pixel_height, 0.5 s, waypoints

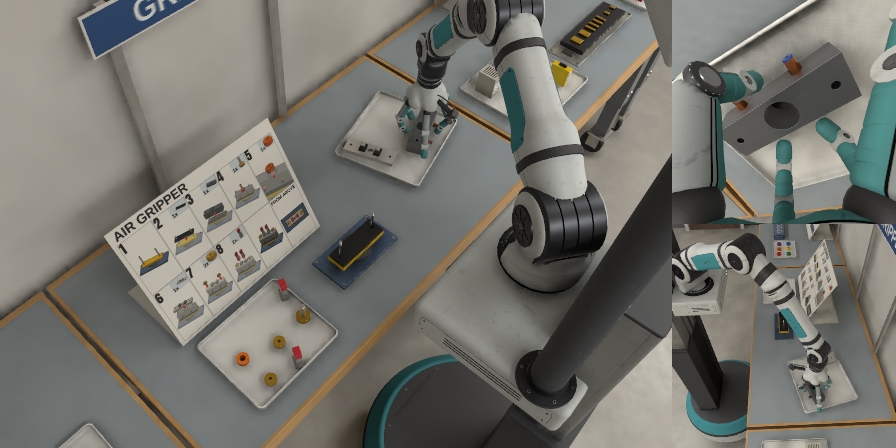R 232 1175 1158, 0 100 0, -94 0 35, 68, tips 0 -42 147, 112 -37 130, 25 33 147, -25 34 147, -113 -36 129. Base. Camera 1217, 0 81 58, 100 -1 0

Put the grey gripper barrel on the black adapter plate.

R420126037501500500493t500505500i501500499m497496500r503496500l500500500 B500500500
